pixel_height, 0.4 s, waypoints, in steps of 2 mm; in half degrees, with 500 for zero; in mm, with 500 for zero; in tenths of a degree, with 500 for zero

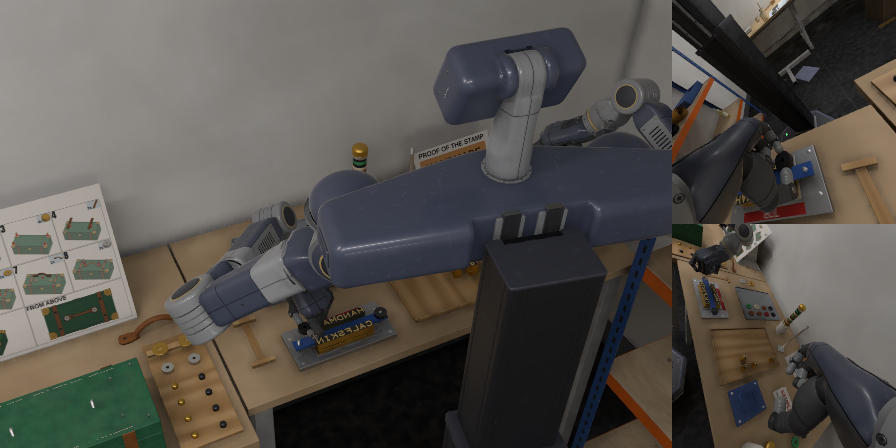R 443 1041 1340, 0 100 0, -90 0 43, 20, tips 17 22 106, 17 71 107, 6 44 75, -10 40 66, -22 39 60. L -56 1275 1122, 0 100 0, -62 0 79, 12, tips 17 -28 106, 17 -66 107, 6 -45 63, -10 -42 56, -22 -42 51. Base. Camera 2147, 0 66 75, 100 0 0

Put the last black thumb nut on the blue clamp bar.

R551172553500500500501t500501500m500500500r500500501l500500500 L305339423500506500488t499497499i500504498m500500500r499499500l501501501 B500500500
